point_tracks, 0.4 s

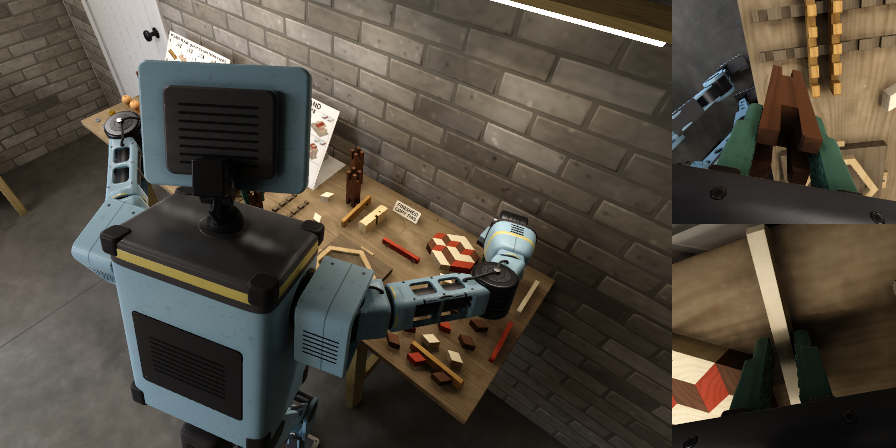R 480 116 1319, 3 54 84, 71 58 -39, 18. L -242 -74 1248, 0 67 74, 88 -35 32, 36. Base. Camera 1076, 0 -67 -74
0: (499.9, 240.8, 1.218)
1: (483.0, 256.2, 1.327)
2: (493.4, 263.7, 1.312)
10: (246.9, 166.7, 1.160)
11: (262.0, 194.9, 1.257)
12: (244.3, 201.2, 1.239)
base: (0.000, 0.000, 0.000)

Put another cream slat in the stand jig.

0: (499.8, 240.8, 1.218)
1: (485.4, 258.0, 1.323)
2: (490.9, 262.0, 1.315)
10: (246.9, 166.7, 1.160)
11: (260.4, 195.4, 1.256)
12: (245.9, 200.6, 1.241)
